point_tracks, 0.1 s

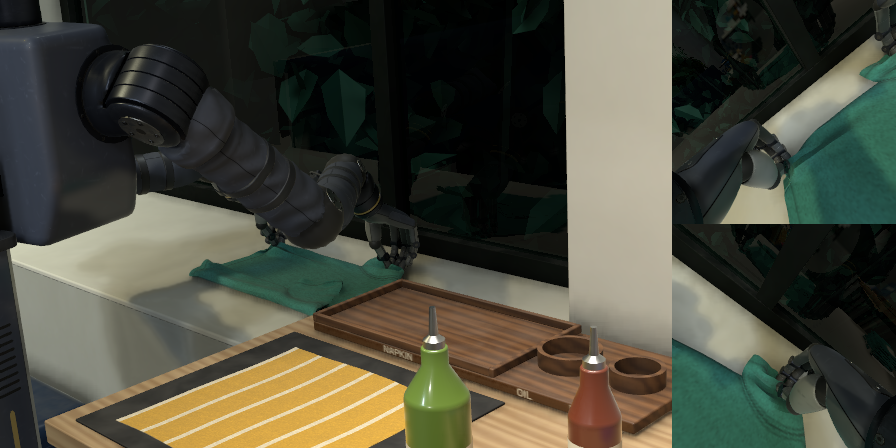R 98 74 2047, 8 96 28, 74 -24 62, 0, tips 17 47 120, 21 60 125, 4 55 124, -13 53 122, -28 55 109. L -119 35 2197, 15 93 34, -73 33 -59, 0, tips 12 -47 121, 17 -59 126, 3 -55 126, -12 -49 121, -28 -51 109. Base. Camera 652, -7 -96 -27
0: (383.9, 200.3, 2.014)
1: (384.3, 264.5, 2.041)
2: (392.1, 261.6, 2.054)
3: (0.017, 0.047, 0.120)
4: (0.021, 0.060, 0.125)
5: (0.004, 0.055, 0.124)
6: (-0.013, 0.053, 0.122)
7: (-0.028, 0.055, 0.109)
10: (264.7, 183.5, 2.156)
11: (271.0, 242.5, 2.191)
12: (278.8, 239.0, 2.203)
13: (0.012, -0.047, 0.121)
14: (0.017, -0.059, 0.126)
15: (0.003, -0.055, 0.126)
16: (-0.012, -0.049, 0.121)
17: (-0.028, -0.051, 0.109)
base: (0.000, 0.000, 0.000)

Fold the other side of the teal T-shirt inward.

0: (383.5, 202.7, 2.014)
1: (383.5, 267.0, 2.040)
2: (391.3, 264.2, 2.053)
3: (0.020, 0.069, 0.108)
4: (0.020, 0.040, 0.117)
5: (0.005, 0.048, 0.121)
6: (-0.013, 0.052, 0.122)
7: (-0.028, 0.054, 0.109)
10: (264.9, 183.8, 2.157)
11: (271.2, 242.7, 2.191)
12: (278.9, 239.3, 2.203)
13: (0.020, -0.070, 0.107)
14: (0.020, -0.038, 0.117)
15: (0.005, -0.045, 0.121)
